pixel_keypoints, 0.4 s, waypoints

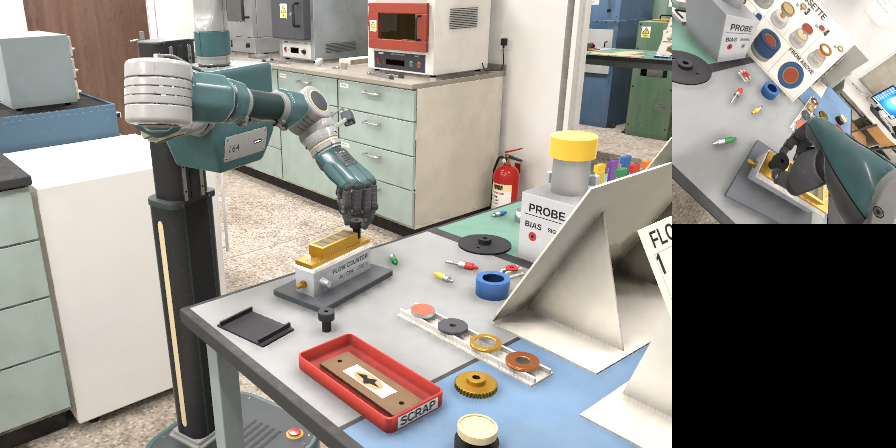R 38 -7 1225, 2 94 34, 76 20 -61, 11, tips 15 29 124, 16 66 125, 6 44 70, -9 41 62, -22 40 56. Base. Camera 524, -2 -94 -34

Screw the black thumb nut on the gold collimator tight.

R518398500512488502528495498t495496500i505505500m500500500r500500500l500500500 B500500500
